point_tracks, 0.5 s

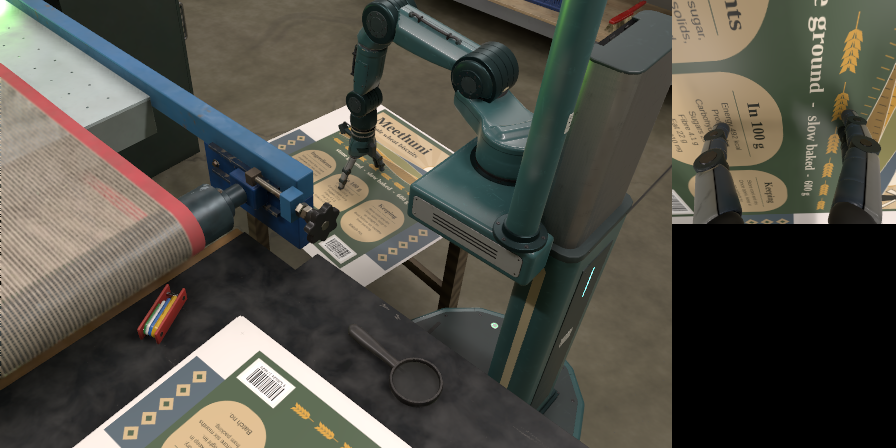R 64 -125 1695, -1 72 69, 78 -43 46, 106, tips 0 -64 122, 10 63 123, -10 63 123. Camera 1701, 1 -72 -69
0: (361.7, 135.9, 1.612)
1: (341.0, 184.0, 1.666)
2: (378.5, 164.5, 1.724)
3: (0.000, -0.064, 0.122)
4: (0.010, 0.063, 0.123)
5: (-0.010, 0.063, 0.123)

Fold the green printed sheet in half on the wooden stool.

0: (376.2, 130.1, 1.637)
1: (355.4, 177.8, 1.691)
2: (391.8, 158.7, 1.749)
3: (0.000, -0.063, 0.123)
4: (0.010, 0.062, 0.123)
